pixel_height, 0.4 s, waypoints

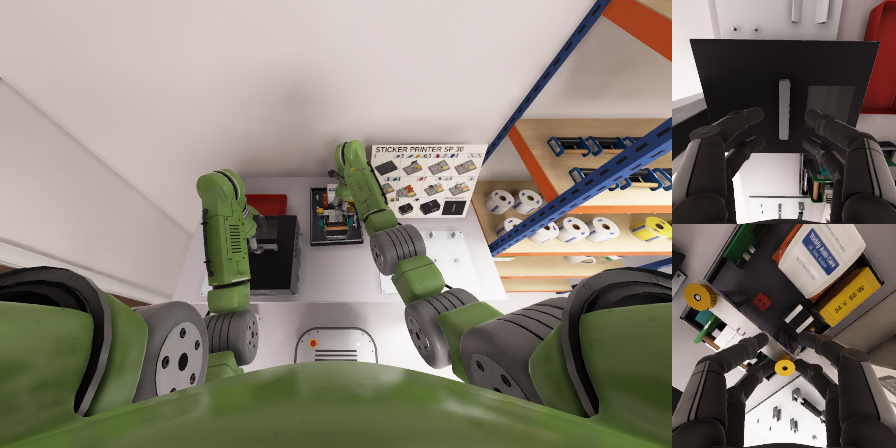R 43 711 487, 1 100 -1, 66 0 75, 32, tips 18 -24 146, 18 24 146, -18 19 148, -18 -17 148. L -252 643 313, 0 100 0, 0 0 100, 46, tips 18 31 147, 18 -31 146, -18 -31 147, -18 31 146. Base. Head 0 60. Camera 826, 0 87 50, 100 0 0

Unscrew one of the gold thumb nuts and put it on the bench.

R346205116500499501502t500498500i500502500m500501500r500498500 L256238183500500500501t500500500i500499500m500499500r500500500 B500500500
